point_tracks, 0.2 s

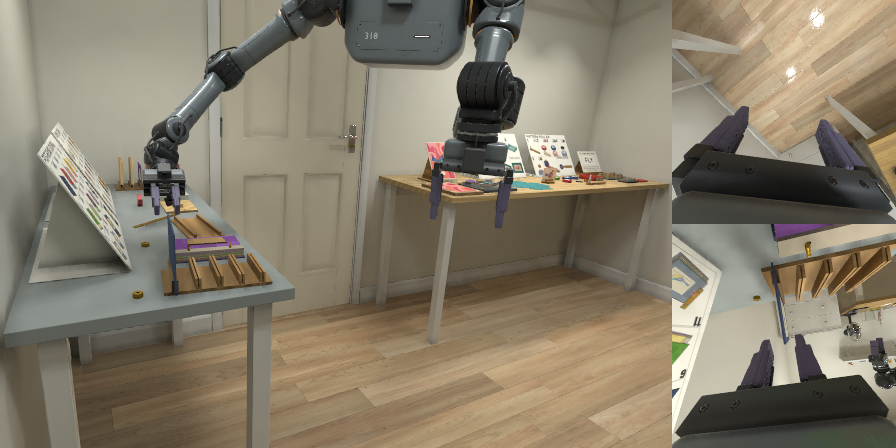R -388 -39 1013, 33 65 -68, 92 -5 40, 32. L 218 -15 740, -6 96 27, 95 14 -28, 94. Base. Camera 397, 6 -96 -27
0: (162.6, 176.1, 1.095)
1: (153.8, 206.6, 1.003)
2: (178.0, 205.9, 1.024)
10: (475.3, 141.9, 0.708)
11: (500.8, 218.7, 0.724)
12: (430.6, 209.8, 0.756)
base: (0.000, 0.000, 0.000)

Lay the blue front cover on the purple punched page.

0: (163.6, 181.4, 1.081)
1: (154.4, 212.6, 0.988)
2: (179.0, 212.0, 1.009)
10: (475.3, 141.9, 0.709)
11: (500.8, 218.8, 0.724)
12: (430.7, 209.8, 0.757)
